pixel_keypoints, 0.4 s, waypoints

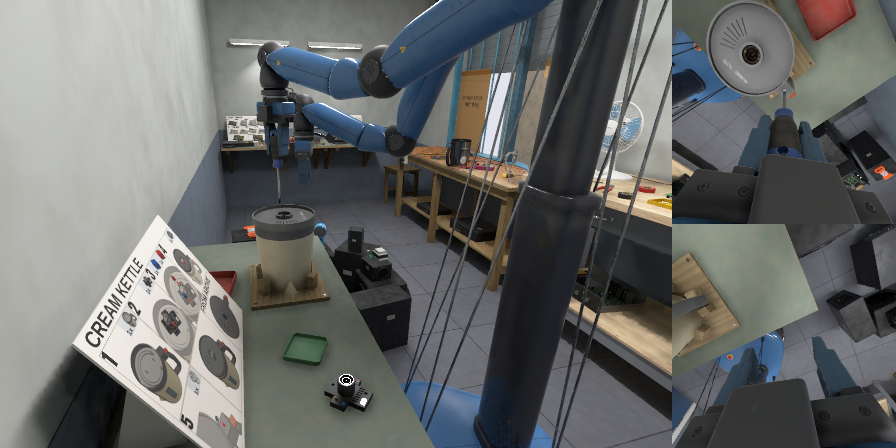R -102 -154 1174, 0 94 34, 3 -34 94, 65. L -157 -197 949, -1 94 35, -81 -21 55, 33. Base. Camera 507, 1 -94 -35

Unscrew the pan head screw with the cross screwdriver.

R467374500 L438318498440387493441389504 B500500500
